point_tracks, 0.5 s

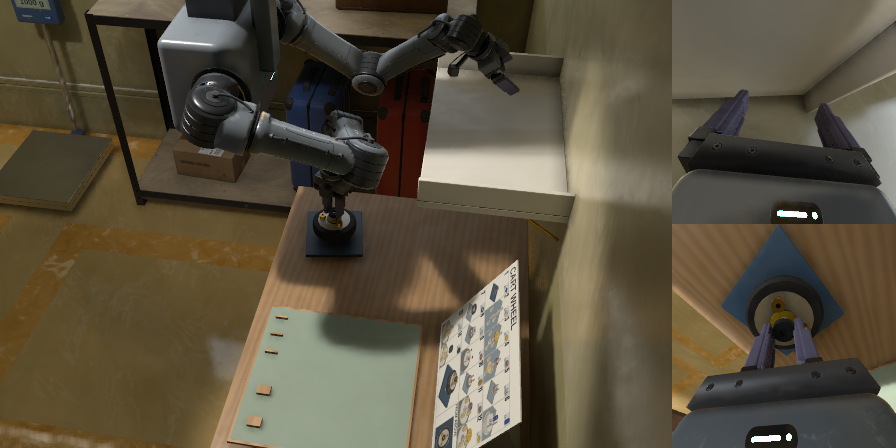R -6 -39 2017, 2 73 69, 82 38 -42, 29. L 441 -383 1841, 66 32 67, -5 -88 47, 94. Base. Camera 1459, -2 -73 -69
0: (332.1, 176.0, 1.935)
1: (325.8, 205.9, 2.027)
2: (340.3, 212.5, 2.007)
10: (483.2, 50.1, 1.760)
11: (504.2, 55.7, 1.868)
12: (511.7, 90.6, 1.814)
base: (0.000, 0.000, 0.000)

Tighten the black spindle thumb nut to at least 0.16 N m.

0: (332.2, 176.4, 1.935)
1: (333.8, 204.8, 2.032)
2: (332.3, 214.3, 2.003)
10: (483.3, 50.0, 1.761)
11: (504.2, 55.6, 1.869)
12: (511.7, 90.5, 1.815)
